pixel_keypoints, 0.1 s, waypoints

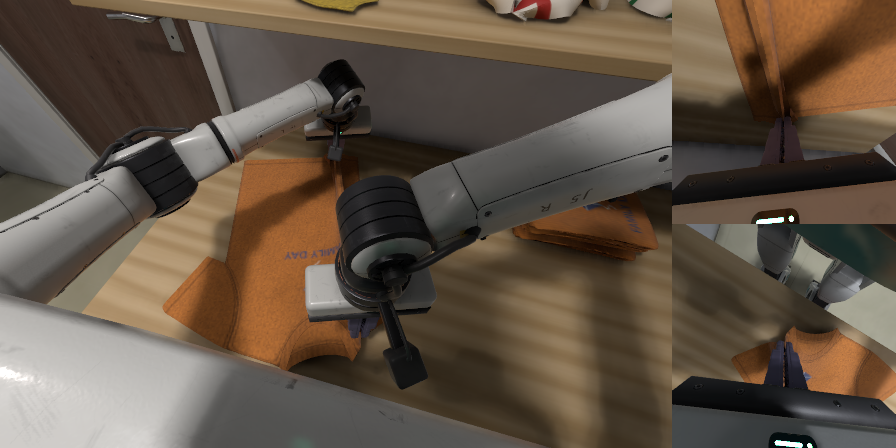R 34 152 422, 0 58 82, -100 6 -4, 4. L -3 -179 708, -4 14 99, -100 7 -5, 3. Base. Head 14 54. Camera 1289, 0 -58 -81

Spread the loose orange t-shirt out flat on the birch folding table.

R538612481536655484523656486 L497363488492396491499396490 E499500
